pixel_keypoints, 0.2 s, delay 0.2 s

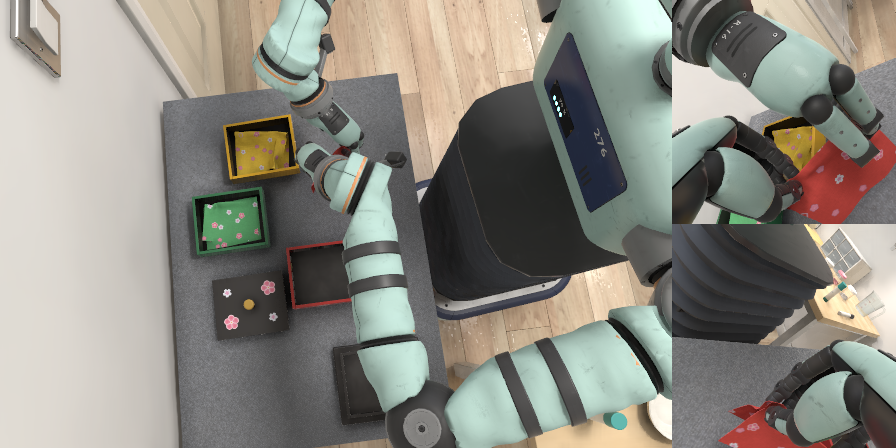R 14 -133 858, 2 20 98, 73 67 -15, 0, tips 13 36 102, 18 46 104, 4 48 104. L -28 -84 840, 1 21 98, 73 67 -15, 0, tips 14 -37 102, 18 -48 104, 4 -46 104. Base. Camera 918, -2 -21 -98

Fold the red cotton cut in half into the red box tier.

R506357494502392495510406494t502507497i500494498m500500500 L469398498478442498472428498t500495498i500506498m500500499 B500500500
